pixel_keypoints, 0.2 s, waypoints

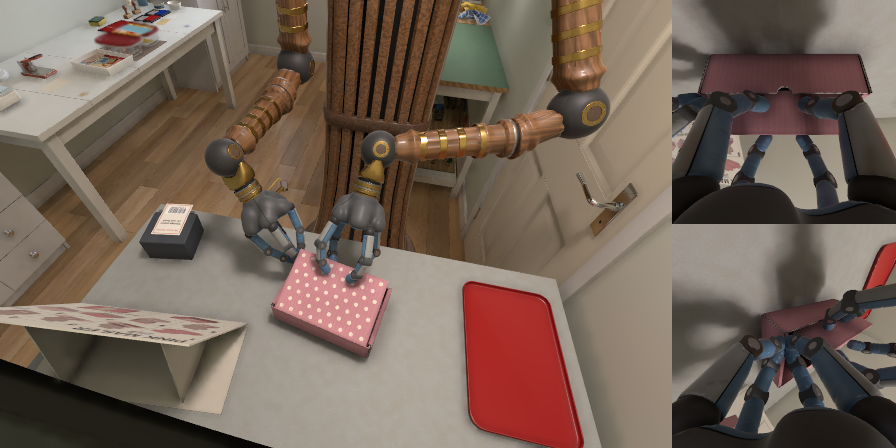R -104 76 809, 49 78 38, 29 27 -92, 0, tips 0 -8 179, 9 1 180, -1 10 180, -9 0 180. L 15 104 756, -28 94 18, 85 15 51, 62, tips 0 41 179, 42 0 179, -1 -41 179, -41 0 179. Base. Camera 751, 3 -66 -75

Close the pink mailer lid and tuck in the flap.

R432489505458543505460548506t500530478i456499463m500455462r544500463 L520494506519567501491563506i498498501m500500500r500500500 B500500500
